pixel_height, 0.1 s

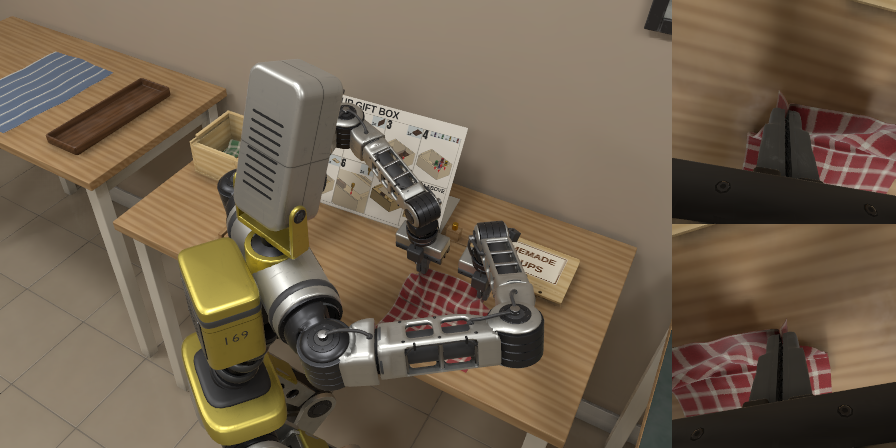R 326 1062 943, 11 98 16, 84 0 -54, 2. L 199 1061 1024, 11 98 16, 84 0 -54, 2. Base. Camera 1150, 0 67 74, 100 0 0

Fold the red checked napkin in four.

R485293070499500501498 L425267070500500500498 B500500500
